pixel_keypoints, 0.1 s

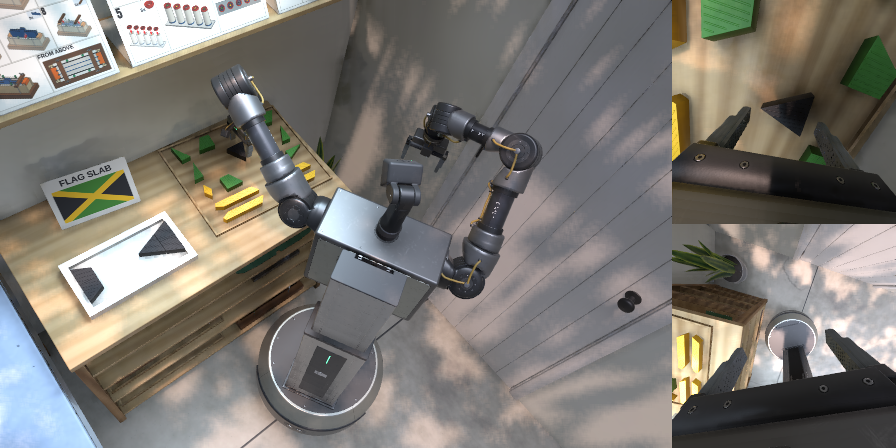R 284 -211 1741, -17 52 84, 92 39 -5, 110. L -351 -291 1907, -18 52 84, -65 -70 30, 89. Base. Camera 1574, 17 -52 -84

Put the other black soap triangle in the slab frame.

R594371500 L405349501396368501413397501 B500500500
